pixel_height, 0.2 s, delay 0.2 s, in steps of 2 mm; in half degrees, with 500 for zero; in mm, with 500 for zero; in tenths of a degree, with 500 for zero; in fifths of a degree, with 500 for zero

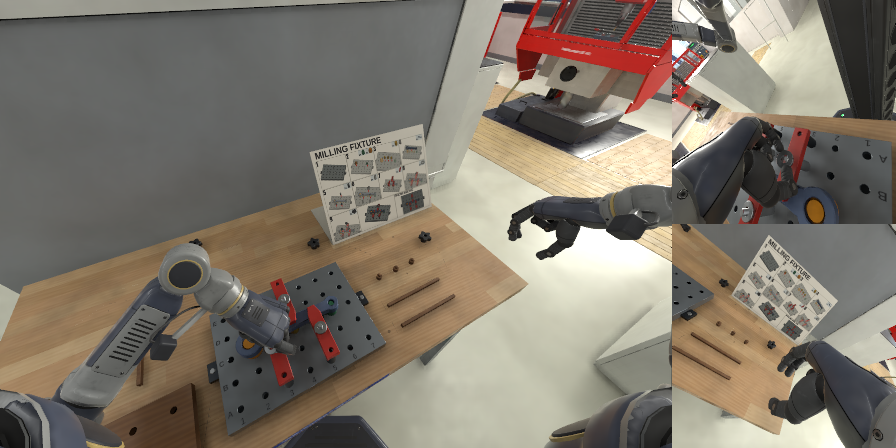R 396 388 321, 0 100 0, -44 0 90, 41, tips 15 19 124, 24 74 125, 7 75 126, -10 40 66, -21 39 60. L -128 526 167, 0 100 0, -95 0 31, 13, tips 17 -28 107, 17 -65 108, 6 -45 65, -10 -41 57, -22 -41 52. Base. Head 0 46. Camera 1481, 0 72 70, 100 0 0

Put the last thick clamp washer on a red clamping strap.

R528242546500500500501t500500500i500500500m500500500r500500500l500500500 L273346478494500503487t500498498i501504499m500500500r500500500l501501500 B500500500
